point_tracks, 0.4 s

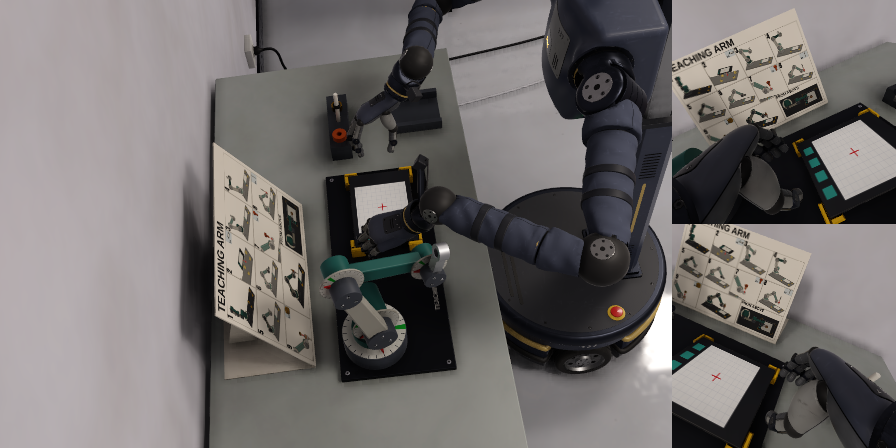R 90 -172 1987, 9 82 57, -99 11 0, 53, tips 16 12 124, 21 80 126, 4 80 125, -12 81 122, -28 82 109. L 108 25 1828, 10 30 95, 99 -14 -6, 56, tips 16 -11 124, 21 -82 126, 4 -82 125, -12 -82 122, -27 -84 109. Base. Camera 1625, -12 -57 -81
0: (370.6, 100.7, 1.919)
1: (390.0, 146.1, 1.987)
2: (358.4, 149.6, 1.987)
3: (0.016, 0.012, 0.124)
4: (0.021, 0.080, 0.126)
5: (0.004, 0.080, 0.125)
6: (-0.012, 0.081, 0.122)
7: (-0.028, 0.082, 0.109)
10: (383.3, 217.2, 1.714)
11: (404.0, 232.1, 1.825)
12: (368.3, 237.2, 1.830)
13: (0.016, -0.011, 0.124)
14: (0.021, -0.082, 0.126)
15: (0.004, -0.082, 0.125)
16: (-0.012, -0.082, 0.122)
17: (-0.027, -0.084, 0.109)
base: (0.000, 0.000, 0.000)

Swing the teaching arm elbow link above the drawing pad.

0: (373.3, 94.6, 1.908)
1: (388.9, 142.0, 1.976)
2: (359.1, 147.2, 1.957)
3: (0.016, 0.013, 0.124)
4: (0.022, 0.081, 0.125)
6: (-0.012, 0.080, 0.122)
7: (-0.027, 0.083, 0.109)
10: (384.3, 193.4, 1.641)
11: (408.8, 216.4, 1.746)
12: (371.7, 213.9, 1.760)
